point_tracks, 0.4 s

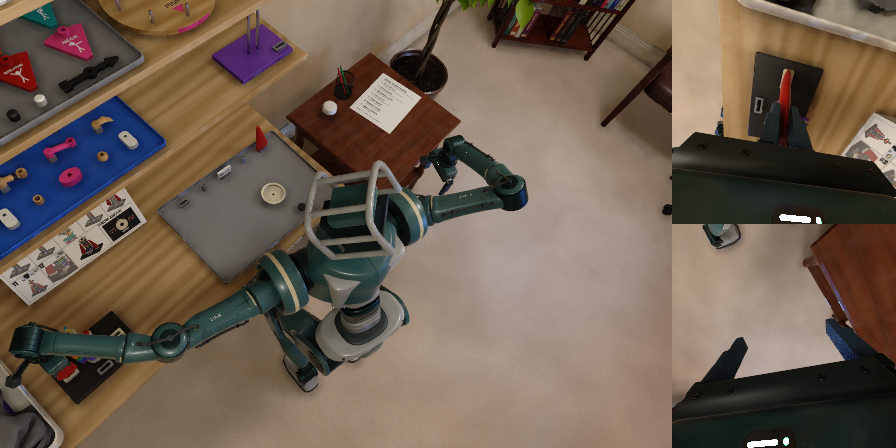R 362 -166 1825, -15 45 88, -39 -84 37, 110. L -717 357 1288, -14 46 88, -74 -64 21, 13. Base. Camera 1553, 15 -45 -88
0: (444.6, 159.6, 1.719)
1: (441.8, 192.5, 1.801)
2: (425.4, 163.9, 1.849)
10: (41.5, 349.9, 1.183)
11: (55.1, 356.3, 1.292)
12: (62.9, 365.0, 1.285)
base: (0.000, 0.000, 0.000)

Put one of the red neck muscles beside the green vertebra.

0: (444.7, 159.6, 1.719)
1: (441.9, 192.5, 1.801)
2: (425.4, 163.8, 1.848)
10: (42.7, 349.9, 1.191)
11: (57.5, 357.8, 1.298)
12: (62.4, 363.3, 1.294)
